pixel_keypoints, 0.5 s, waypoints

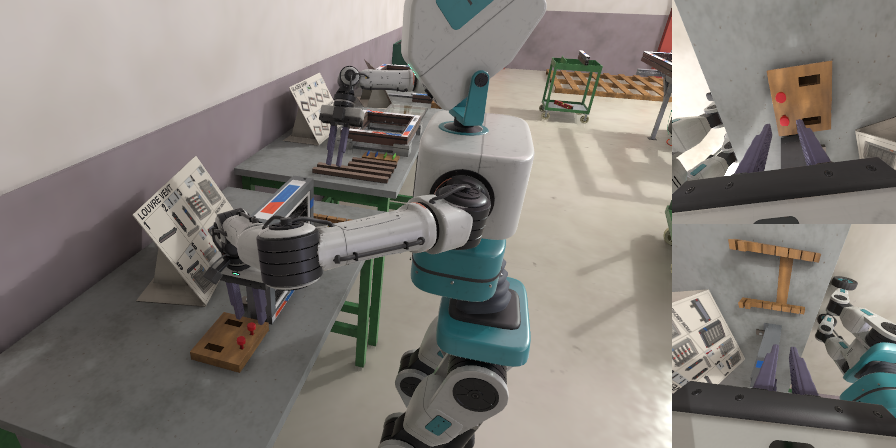R -6 -190 1395, -17 99 1, 95 17 -26, 20. L -198 211 1058, 2 80 59, -95 -17 26, 46. Base. Camera 772, 2 -88 -47

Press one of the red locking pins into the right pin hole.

L407582505404634504425642506 B500500500
